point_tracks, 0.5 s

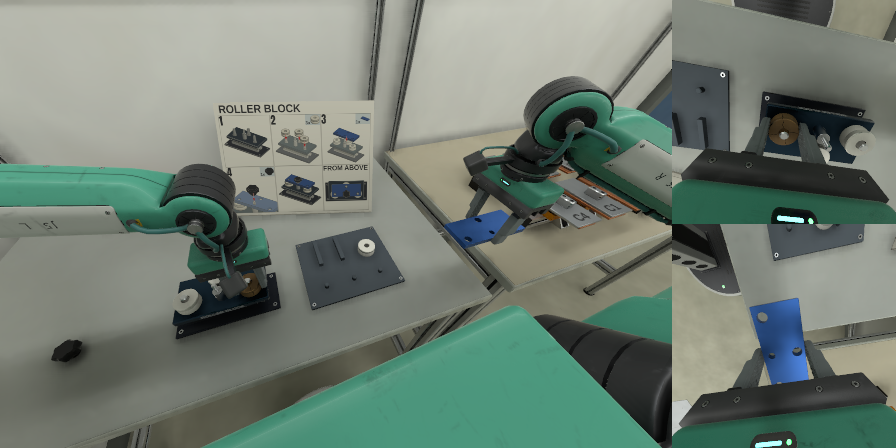R 292 2 439, 0 70 72, -31 -68 66, 59. L -167 115 430, -1 69 72, -95 22 -22, 41. Base. Camera 463, 0 -70 -72
0: (520.9, 171.2, 0.353)
1: (500.4, 238.8, 0.413)
2: (470.0, 211.1, 0.465)
10: (226.3, 244.0, 0.344)
11: (231.2, 287.5, 0.424)
12: (264.0, 278.7, 0.437)
base: (0.000, 0.000, 0.000)

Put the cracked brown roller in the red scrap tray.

0: (521.2, 170.8, 0.352)
1: (498.4, 236.6, 0.415)
2: (472.0, 212.4, 0.461)
10: (220.6, 234.1, 0.326)
11: (229.8, 280.7, 0.407)
12: (258.6, 273.1, 0.418)
